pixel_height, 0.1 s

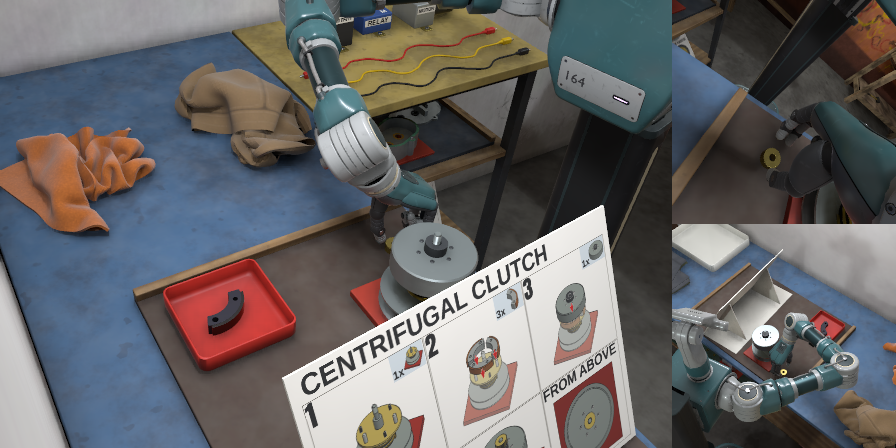R 135 691 782, 0 100 0, 87 0 49, 39, tips 15 20 124, 24 74 125, 6 74 125, -10 40 66, -21 39 60. Base. Camera 743, 4 66 75, 100 -6 0

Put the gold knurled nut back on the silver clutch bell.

R395238035500500500499t500500500i500500500m500499500r500501499l500500500 B500500500
